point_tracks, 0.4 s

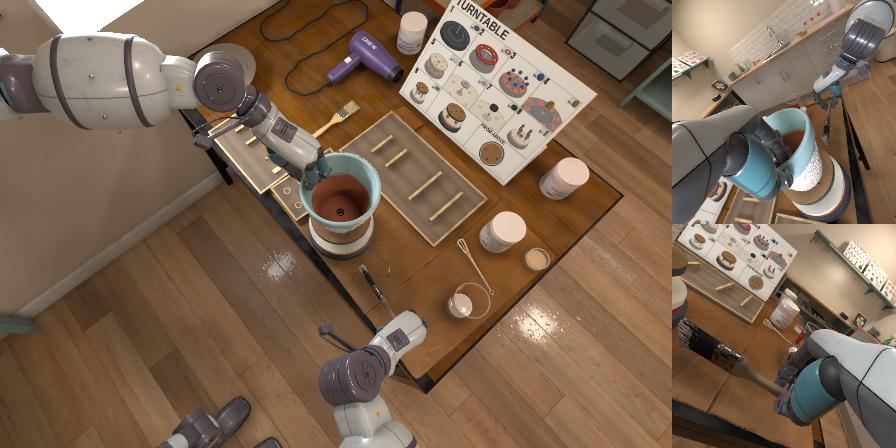R 153 246 849, 21 28 94, 82 -57 -1, 6, tips 21 45 153, 33 72 155, 9 71 154. L -63 -96 779, 14 39 91, -91 -31 28, 0, tips 21 -48 152, 33 -67 154, 9 -67 154. Base. Camera 1695, -1 -34 -94
0: (399.6, 329.9, 0.736)
1: (397.3, 333.7, 0.849)
2: (406.7, 327.2, 0.849)
3: (0.021, 0.045, 0.153)
4: (0.033, 0.072, 0.155)
5: (0.009, 0.071, 0.154)
10: (290.7, 144.0, 0.670)
11: (300.9, 175.8, 0.782)
12: (309.4, 178.4, 0.777)
13: (0.021, -0.048, 0.152)
14: (0.033, -0.067, 0.154)
15: (0.009, -0.067, 0.154)
base: (0.000, 0.000, 0.000)

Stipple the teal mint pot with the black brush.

0: (399.3, 340.7, 0.720)
1: (403.5, 338.9, 0.832)
2: (410.8, 333.9, 0.830)
3: (0.024, 0.063, 0.147)
4: (0.032, 0.063, 0.151)
5: (0.008, 0.063, 0.151)
10: (290.8, 144.1, 0.671)
11: (300.9, 175.7, 0.783)
12: (309.4, 178.4, 0.778)
13: (0.024, -0.065, 0.146)
14: (0.032, -0.058, 0.150)
15: (0.008, -0.057, 0.148)
